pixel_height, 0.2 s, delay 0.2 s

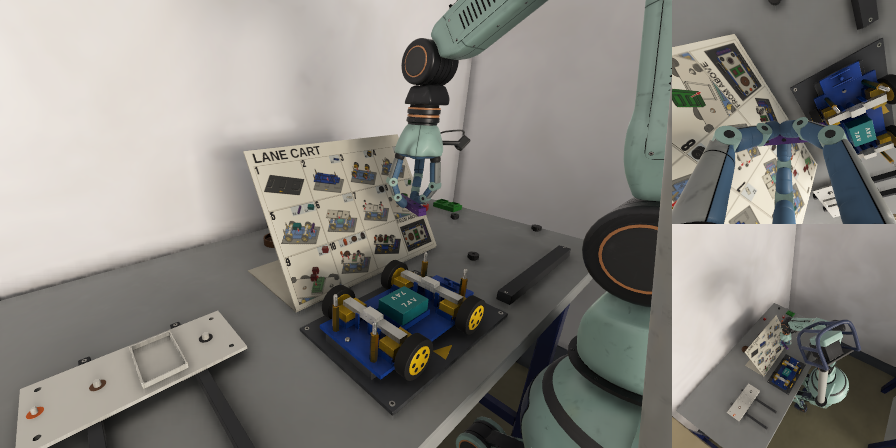R 156 200 641, -4 100 -1, -34 -2 -94, 11, tips 0 -12 144, 8 -2 141, -17 10 147. Base. Camera 360, 0 37 93, 100 0 0

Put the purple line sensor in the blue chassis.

R412199160500500500489t500506497i495503498m514489492 B455535499
